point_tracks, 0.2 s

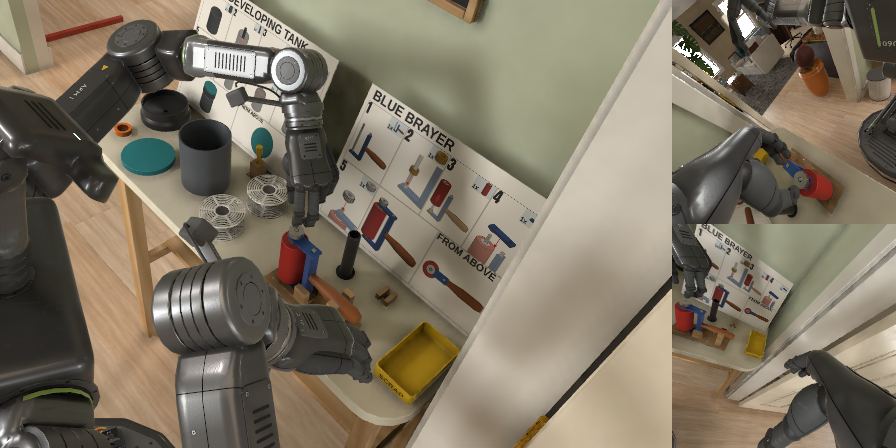R -39 162 645, -15 68 72, 89 -23 40, 96, tips 15 -12 123, 21 106 124, 4 106 125, -13 107 122, -28 104 102. L -65 -26 967, -14 68 72, -32 -72 62, 38, tips 15 -20 124, 24 -74 125, 6 -73 125, -10 -41 58, -22 -41 53. Base. Camera 887, 15 -68 -72
0: (313.0, 306.3, 0.559)
1: (250.9, 386.7, 0.622)
2: (346.2, 351.7, 0.668)
3: (0.015, -0.012, 0.123)
4: (0.021, 0.106, 0.124)
5: (0.004, 0.106, 0.125)
6: (-0.013, 0.107, 0.122)
7: (-0.028, 0.104, 0.102)
10: (303.6, 151.8, 0.881)
11: (291.1, 195.2, 0.985)
12: (300.9, 219.6, 0.950)
13: (0.015, -0.020, 0.124)
14: (0.024, -0.074, 0.125)
15: (0.006, -0.073, 0.125)
16: (-0.010, -0.041, 0.058)
17: (-0.022, -0.041, 0.053)
base: (0.000, 0.000, 0.000)

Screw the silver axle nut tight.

0: (312.5, 306.4, 0.558)
1: (250.3, 386.6, 0.622)
2: (345.7, 351.7, 0.668)
10: (289.6, 134.8, 0.851)
11: (271.9, 179.4, 0.956)
12: (294.2, 208.2, 0.918)
13: (0.015, -0.013, 0.124)
14: (0.024, -0.081, 0.125)
15: (0.006, -0.080, 0.125)
16: (-0.010, -0.040, 0.063)
17: (-0.022, -0.040, 0.057)
